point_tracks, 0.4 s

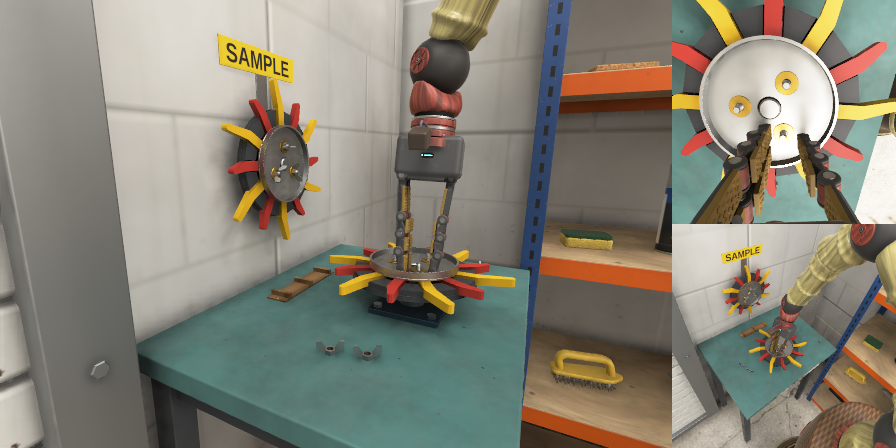R 124 51 541, -8 99 10, 92 11 -37, 30. Base. Camera 260, 0 -98 -21
0: (426.5, 177.0, 0.529)
1: (401.4, 254.9, 0.550)
2: (434.8, 259.8, 0.531)
base: (0.000, 0.000, 0.000)

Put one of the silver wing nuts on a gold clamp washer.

0: (421.0, 163.0, 0.511)
1: (397.9, 244.5, 0.530)
2: (428.7, 247.9, 0.520)
